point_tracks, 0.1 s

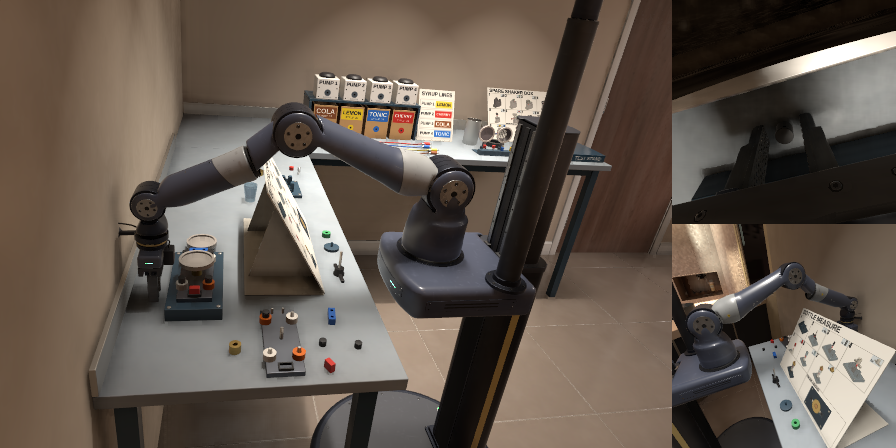R -411 153 1126, -11 90 43, -20 -44 88, 32. Base. Camera 676, 11 -90 -43
0: (151.2, 243.8, 1.075)
1: (152.4, 296.9, 1.103)
2: (155.2, 284.1, 1.149)
base: (0.000, 0.000, 0.000)

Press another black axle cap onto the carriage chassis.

0: (151.5, 243.8, 1.075)
1: (152.6, 296.8, 1.104)
2: (155.4, 284.0, 1.149)
